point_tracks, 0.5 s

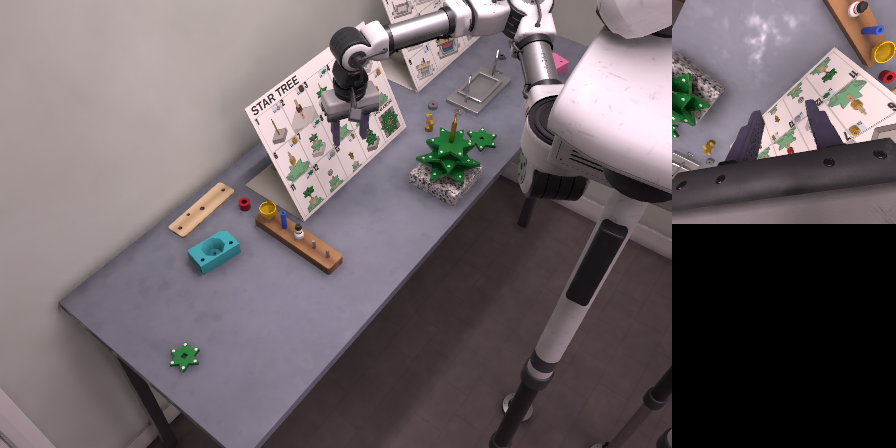R 30 -191 1382, 1 63 78, -95 26 -20, 50. Base. Camera 1948, -1 -64 -77
0: (349.1, 91.2, 1.288)
1: (363.9, 131.1, 1.389)
2: (333.3, 138.7, 1.375)
base: (0.000, 0.000, 0.000)

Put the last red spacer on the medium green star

0: (285.9, 96.9, 1.247)
1: (307.3, 137.5, 1.347)
2: (274.2, 137.2, 1.349)
